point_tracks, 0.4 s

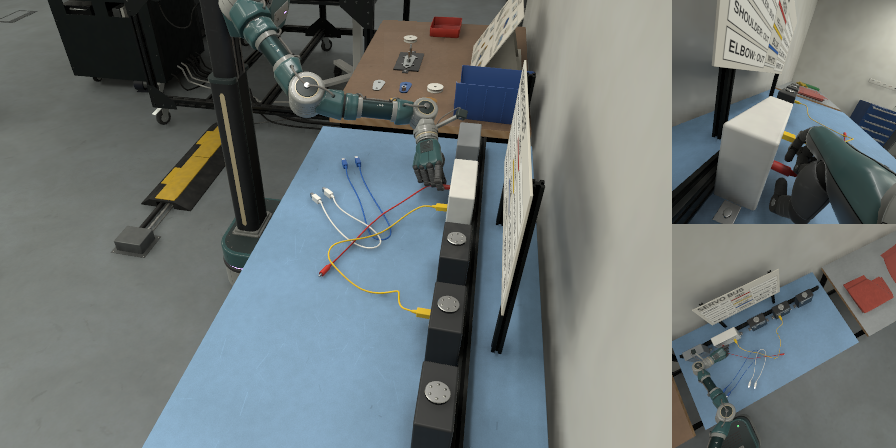R 280 -88 1387, 30 93 22, -29 30 -91, 14, tips 17 27 106, 17 68 108, 7 44 70, -10 41 63, -21 39 57. Base. Camera 845, -3 -78 -63
0: (429.9, 145.3, 1.361)
1: (442.7, 187.8, 1.402)
2: (441.4, 190.9, 1.372)
3: (0.017, 0.027, 0.106)
4: (0.017, 0.068, 0.108)
5: (0.007, 0.044, 0.070)
6: (-0.010, 0.041, 0.063)
7: (-0.021, 0.039, 0.057)
base: (0.000, 0.000, 0.000)

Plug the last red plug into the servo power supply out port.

0: (429.8, 144.3, 1.360)
1: (442.6, 186.9, 1.401)
2: (441.3, 190.0, 1.371)
4: (0.017, 0.067, 0.108)
5: (0.007, 0.043, 0.074)
6: (-0.010, 0.041, 0.066)
7: (-0.021, 0.039, 0.059)
